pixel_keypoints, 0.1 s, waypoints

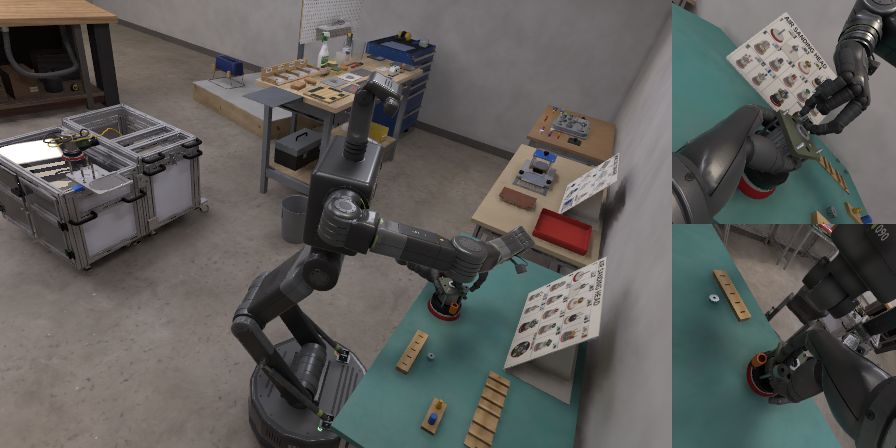R 419 206 1397, -14 81 57, -99 -12 -8, 25, tips 15 27 124, 24 67 125, 6 67 125, -10 41 63, -22 40 57. L 374 227 1444, 11 65 -75, -98 -5 -19, 52, tips 19 -19 127, 25 -87 127, 2 -86 130, -13 -118 118, -30 -109 99. Base. Camera 1840, 14 -81 -56

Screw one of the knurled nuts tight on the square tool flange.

R640551501633593503623594497t499500500i501501500m500499500r500500501l500500501 L600561500602600501618600499t502470494i499516500m501512499r500500500l499499499 B500500500
